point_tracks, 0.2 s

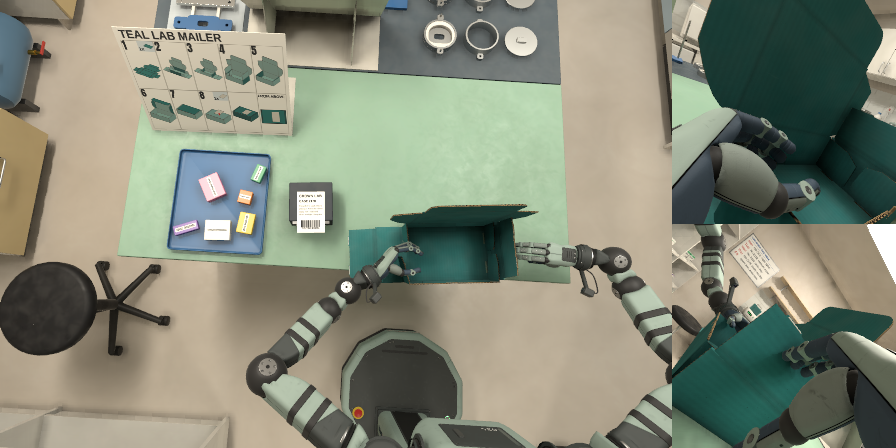R 495 88 1015, -68 4 74, -72 -23 -65, 81, tips 13 -11 103, 18 87 105, 4 89 105, -11 90 103. L 217 101 1028, 98 12 15, -12 99 0, 31, tips 17 -19 104, 18 -62 105, 4 -64 105, -8 -63 102. Base. Camera 1964, 1 -18 -98
0: (574.7, 257.9, 0.926)
1: (530.5, 259.7, 1.048)
2: (515.1, 253.2, 0.982)
3: (0.013, -0.011, 0.103)
4: (0.018, 0.087, 0.105)
5: (0.004, 0.089, 0.105)
6: (-0.011, 0.090, 0.103)
10: (373.1, 255.9, 1.010)
11: (415.3, 270.3, 1.028)
12: (417.6, 251.2, 1.028)
13: (0.017, -0.019, 0.104)
14: (0.018, -0.062, 0.105)
15: (0.004, -0.064, 0.105)
16: (-0.008, -0.063, 0.102)
base: (0.000, 0.000, 0.000)

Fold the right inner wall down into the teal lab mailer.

0: (574.4, 257.4, 0.927)
1: (530.3, 259.4, 1.048)
2: (514.8, 252.8, 0.983)
4: (0.018, 0.090, 0.104)
6: (-0.011, 0.091, 0.102)
10: (372.1, 255.4, 1.017)
11: (414.8, 263.5, 1.036)
12: (415.7, 256.1, 1.036)
13: (0.018, -0.056, 0.088)
14: (0.017, -0.039, 0.098)
15: (0.004, -0.051, 0.101)
16: (-0.010, -0.061, 0.102)
